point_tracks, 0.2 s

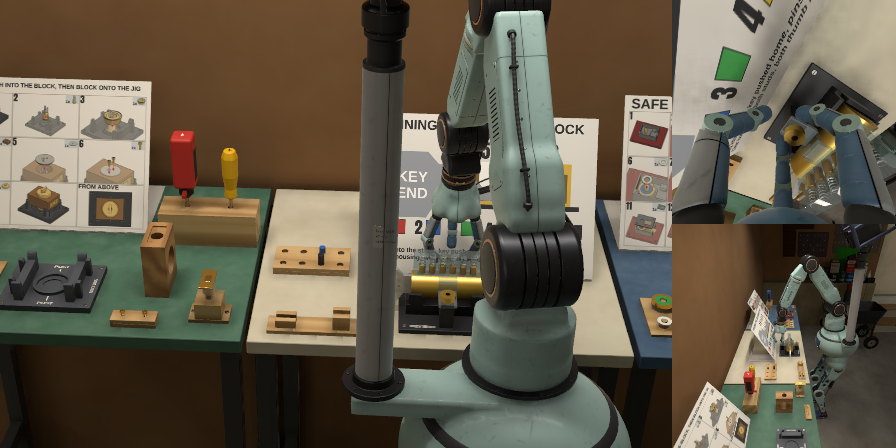R 212 48 1988, -1 81 58, -5 58 -81, 38, tips 0 -24 147, 21 12 146, -29 15 148. Base. Camera 1163, 1 -85 -53
0: (456.0, 194.7, 1.918)
1: (450.7, 239.6, 2.011)
2: (451.8, 258.7, 1.964)
3: (0.000, -0.024, 0.147)
4: (0.021, 0.012, 0.146)
5: (-0.029, 0.015, 0.148)
base: (0.000, 0.000, 0.000)

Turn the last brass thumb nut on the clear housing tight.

0: (458.1, 193.8, 1.923)
1: (453.1, 240.4, 2.012)
2: (454.0, 255.6, 1.974)
5: (-0.011, 0.008, 0.143)
